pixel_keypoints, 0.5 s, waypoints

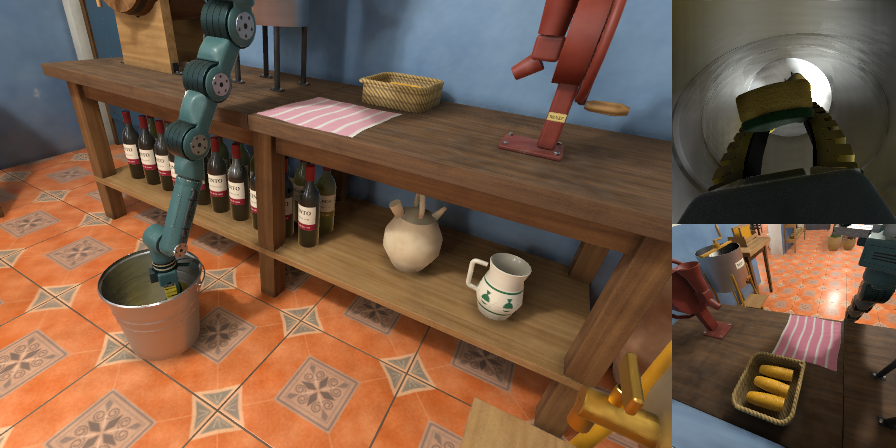R -519 240 1171, -7 86 51, 50 48 -73, 44. Base. Camera 980, 7 -85 -51

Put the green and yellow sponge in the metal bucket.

R330568502336604499339620505 B500500500
